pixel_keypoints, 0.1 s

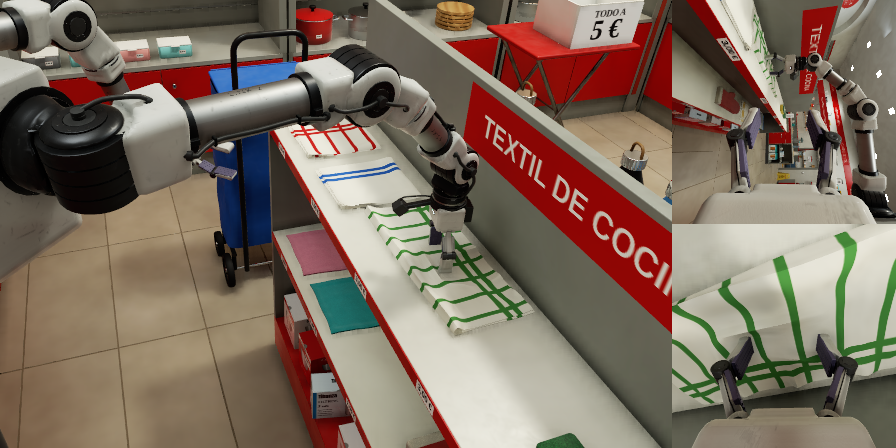R 210 63 1254, -2 81 59, -10 -59 80, 81. L -230 -134 1327, 93 27 -23, 4 -72 -70, 60. Camera 1686, 3 -81 -59

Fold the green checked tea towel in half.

R601478494595574496591530493 L343385500
